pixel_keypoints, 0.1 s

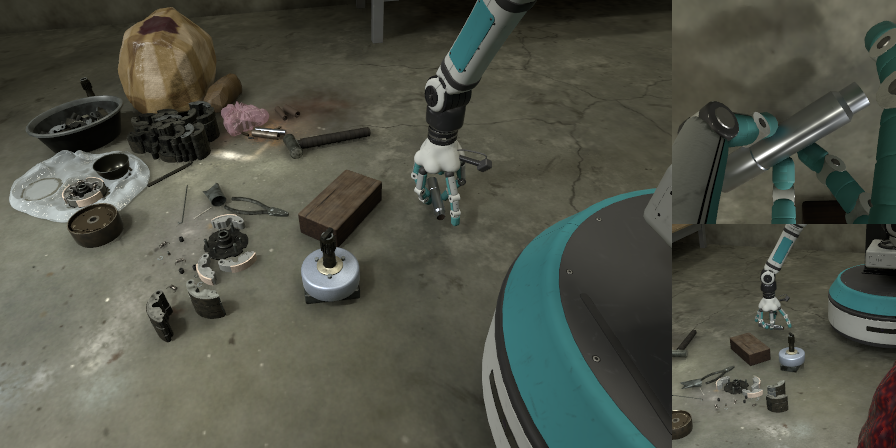R 226 -66 1000, 5 74 67, -100 4 4, 24, tips 0 -22 146, 89 -29 145, 11 15 147, -12 16 146, -94 -30 144. Camera 686, -5 -74 -67

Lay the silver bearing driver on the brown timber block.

R601384495602451495588451495t500513493i500500500m499488495r501491496l499500500
